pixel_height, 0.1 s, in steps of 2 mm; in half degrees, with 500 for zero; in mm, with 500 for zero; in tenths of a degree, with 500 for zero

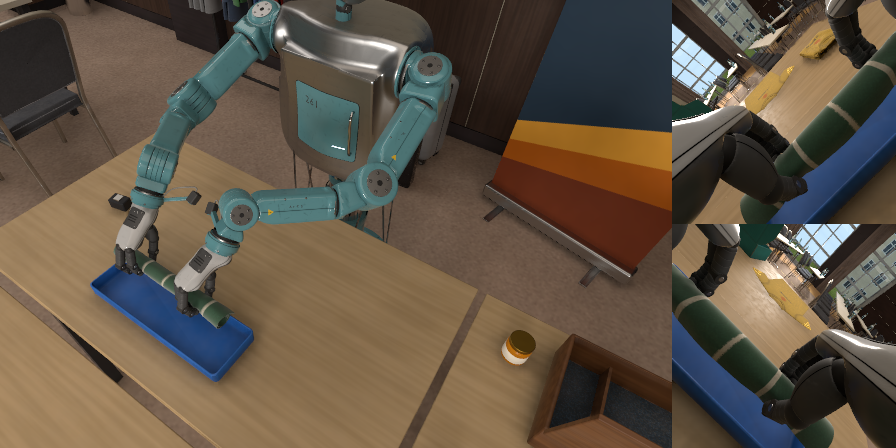R -387 759 561, -6 99 -10, -45 -11 -88, 23, tips 15 26 125, 20 65 126, 4 64 125. L -251 762 472, -7 99 -10, 63 12 77, 24, tips 16 -24 125, 22 -63 126, 4 -63 126. Base. Camera 1691, 3 74 67, 100 -4 0

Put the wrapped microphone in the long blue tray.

R136279454498500501485t503529490i499479492m501489496 L189317453498500501485t501478494i499515495m500508497
